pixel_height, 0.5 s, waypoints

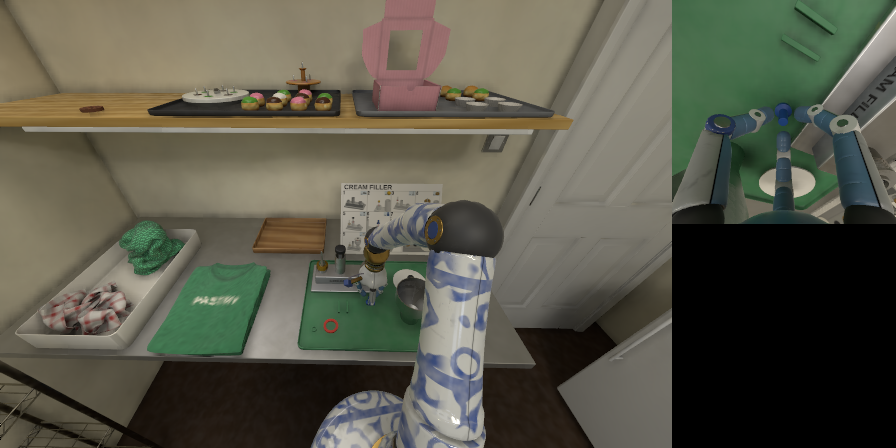R 115 677 495, 0 100 0, 7 0 100, 28, tips 0 -22 146, 19 11 147, -19 11 146. Base. Camera 721, 0 60 80, 100 0 0

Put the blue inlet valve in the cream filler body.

R369296038500500500483t500510500i492495500m507496500 B500500500
